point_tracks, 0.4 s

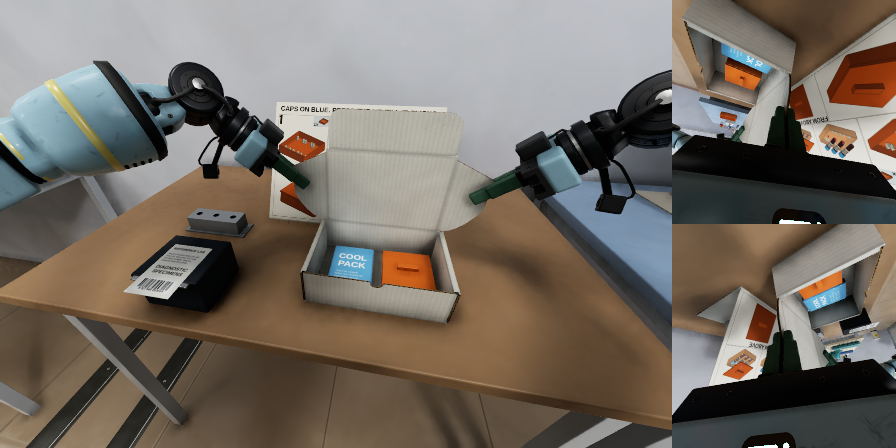R 246 -49 430, -61 38 69, -50 50 -71, 2. L -65 -83 477, 70 52 50, -15 -57 81, 2. Base. Head 10 35. Camera 1175, 0 -82 -57
0: (565.3, 154.8, 0.347)
1: (478.5, 191.7, 0.437)
2: (477.4, 197.0, 0.422)
10: (246.0, 136.3, 0.417)
11: (300.7, 177.1, 0.486)
12: (301.2, 182.0, 0.468)
base: (0.000, 0.000, 0.000)
head: (0.175, 0.609)

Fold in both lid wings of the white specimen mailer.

0: (562.0, 170.7, 0.308)
1: (477.8, 198.8, 0.419)
2: (471.0, 202.5, 0.409)
10: (249.3, 150.8, 0.370)
11: (301.5, 184.3, 0.466)
12: (306.8, 188.7, 0.452)
head: (0.174, 0.610)
